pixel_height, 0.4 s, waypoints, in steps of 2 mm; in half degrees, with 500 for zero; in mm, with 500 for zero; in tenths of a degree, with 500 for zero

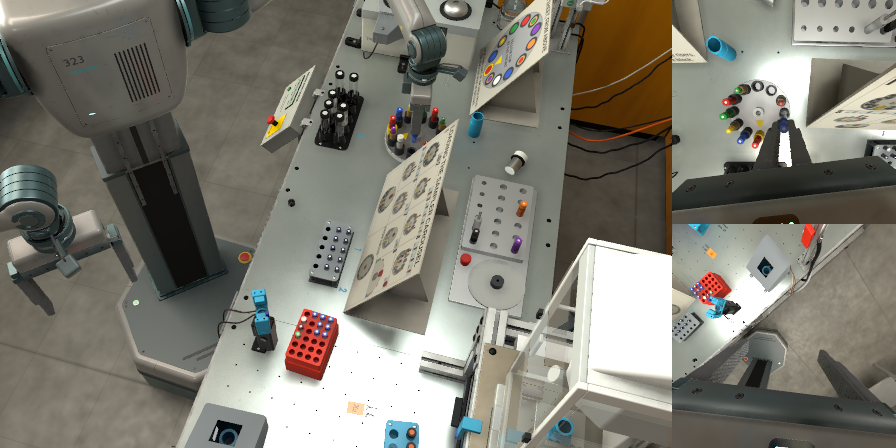R -412 949 505, 0 100 0, -90 0 -44, 128. L 196 1216 1109, 0 100 0, -11 0 -99, 15. Base. Camera 2254, 0 83 56, 100 0 0

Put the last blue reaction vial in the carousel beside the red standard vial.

R090288652500500500500 L413134502500500500485 B500500500
